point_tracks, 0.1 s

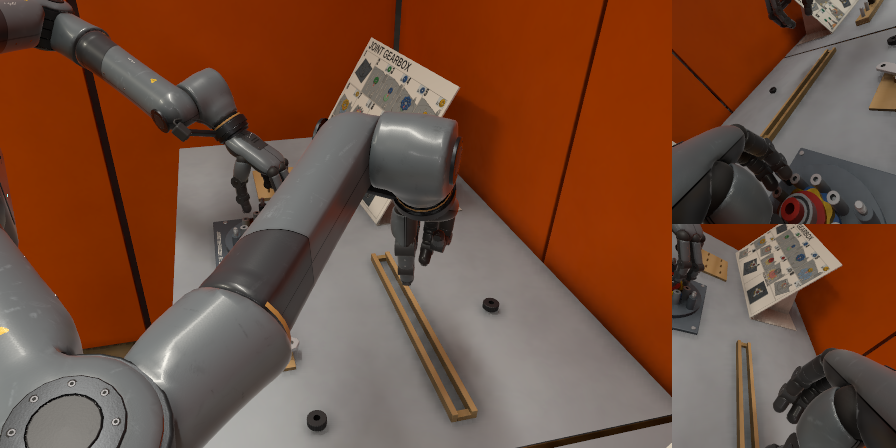R 96 49 683, -1 85 52, 36 -48 80, 30, tips 16 23 124, 26 70 124, 6 70 124, -13 40 66. L -129 -29 970, 2 90 45, -94 -13 31, 52, tips 17 -12 124, 27 -81 125, 6 -81 125, -13 -40 67. Base. Camera 559, 0 -85 -52
0: (419.5, 176.1, 0.621)
1: (405.9, 272.6, 0.663)
2: (415.9, 251.1, 0.703)
3: (0.016, 0.023, 0.124)
4: (0.026, 0.070, 0.124)
5: (0.006, 0.070, 0.124)
6: (-0.013, 0.040, 0.066)
10: (257.6, 142.4, 0.917)
11: (245.3, 204.3, 0.981)
12: (281.3, 209.3, 0.959)
13: (0.017, -0.012, 0.124)
14: (0.027, -0.081, 0.125)
15: (0.006, -0.081, 0.125)
16: (-0.013, -0.040, 0.067)
base: (0.000, 0.000, 0.000)

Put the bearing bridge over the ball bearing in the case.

0: (419.6, 176.1, 0.621)
1: (406.0, 272.5, 0.663)
2: (415.9, 251.2, 0.703)
3: (0.017, 0.023, 0.124)
4: (0.025, 0.070, 0.124)
5: (0.006, 0.070, 0.125)
10: (257.0, 141.4, 0.916)
11: (244.6, 203.4, 0.980)
12: (280.9, 208.4, 0.958)
16: (-0.013, -0.041, 0.066)
